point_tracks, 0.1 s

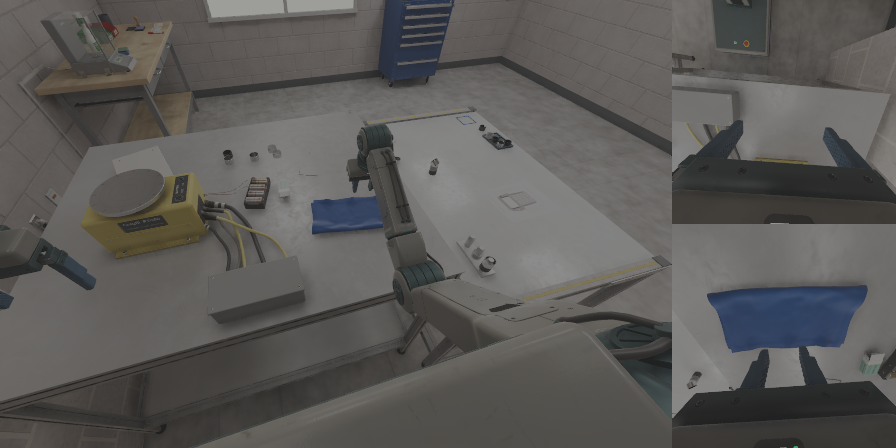R 84 -116 841, -5 43 90, -98 14 -12, 40. L -473 109 432, 0 65 76, -96 21 -18, 110. Camera 1621, 0 -65 -76
0: (367.7, 162.2, 0.733)
1: (370.7, 185.2, 0.845)
2: (352.3, 187.5, 0.838)
10: (-33.3, 247.0, 0.341)
11: (-3.1, 300.3, 0.420)
12: (89.4, 279.8, 0.444)

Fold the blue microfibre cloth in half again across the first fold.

0: (365.2, 168.2, 0.761)
1: (369.4, 190.2, 0.872)
2: (350.6, 192.6, 0.865)
10: (-33.3, 247.1, 0.341)
11: (-3.2, 300.3, 0.420)
12: (89.4, 279.9, 0.444)
